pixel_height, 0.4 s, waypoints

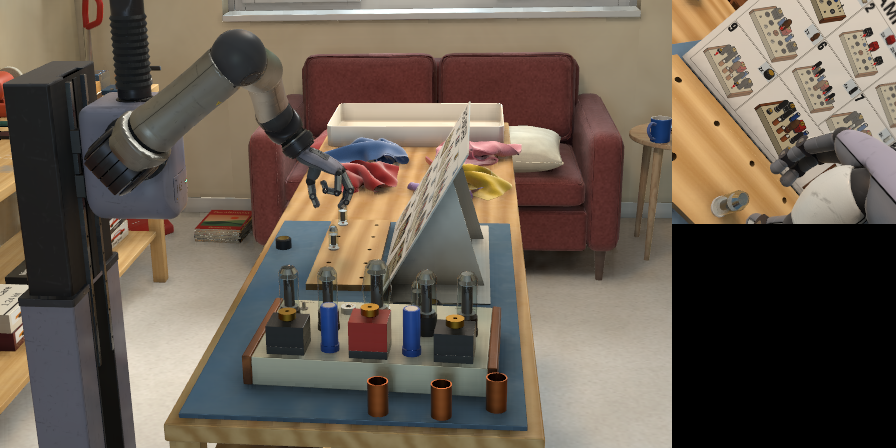R -30 603 1949, 0 100 -1, 99 0 -13, 35, tips 13 15 104, 20 63 105, 5 63 105, -8 34 55. Base. Camera 718, -1 31 95, 100 3 0

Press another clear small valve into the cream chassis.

R328207104501500500499t500500500i500500500r500500500 B500500500
